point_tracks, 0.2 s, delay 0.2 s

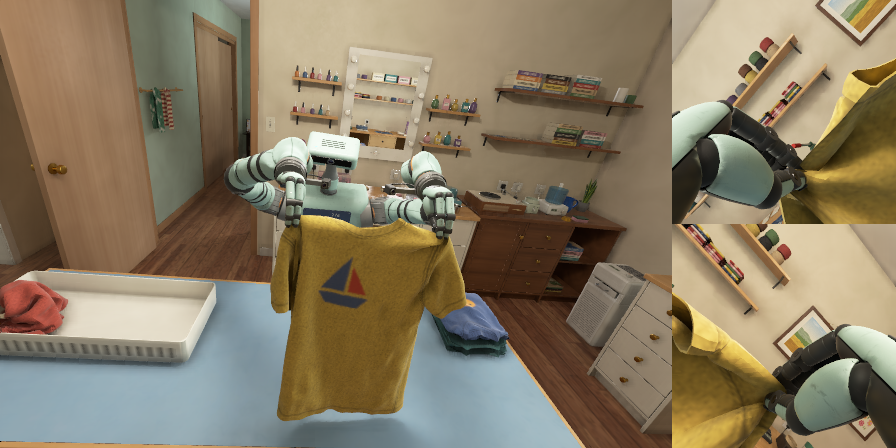R -76 -3 518, -4 95 -31, 14 -30 -94, 0, tips 14 39 102, 19 47 105, 7 45 104. L 192 18 553, -3 96 -29, -13 29 95, 0, tips 14 -36 103, 19 -46 106, 5 -42 103. Base. Camera 1514, 11 -91 -41
0: (296.6, 159.2, 0.555)
1: (291.0, 222.9, 0.528)
2: (291.0, 219.4, 0.509)
3: (0.014, 0.039, 0.102)
4: (0.019, 0.047, 0.105)
5: (0.007, 0.045, 0.104)
10: (435.0, 173.6, 0.588)
11: (437.1, 234.4, 0.563)
12: (442.1, 231.6, 0.544)
13: (0.014, -0.036, 0.103)
14: (0.019, -0.046, 0.106)
15: (0.005, -0.042, 0.103)
base: (0.000, 0.000, 0.000)

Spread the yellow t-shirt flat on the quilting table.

0: (295.2, 173.2, 0.570)
1: (289.8, 235.8, 0.542)
2: (289.7, 232.8, 0.523)
3: (0.018, 0.069, 0.081)
4: (0.016, 0.022, 0.090)
5: (0.004, 0.034, 0.098)
10: (430.8, 186.5, 0.604)
11: (433.1, 246.2, 0.577)
12: (437.8, 243.8, 0.558)
13: (0.019, -0.071, 0.080)
14: (0.015, -0.018, 0.089)
15: (0.004, -0.032, 0.098)
